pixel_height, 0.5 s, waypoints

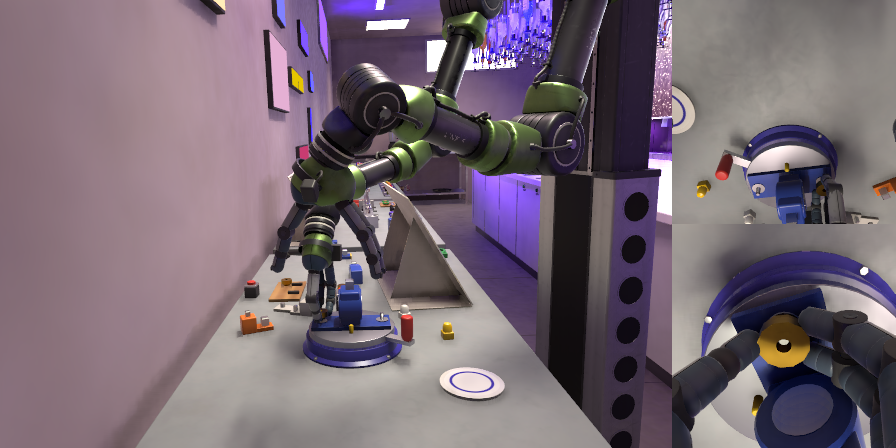R -44 339 929, 0 100 0, 26 0 97, 21, tips 0 -21 146, 12 17 146, -12 17 147. L -21 182 683, 0 100 0, -96 0 28, 126, tips 0 75 145, 12 -74 147, -12 -74 147. Base. Camera 415, -1 18 98, 100 4 0

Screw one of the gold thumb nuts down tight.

R320309076500500500513t500495500i500507500m500508500 L326263233 B500500500
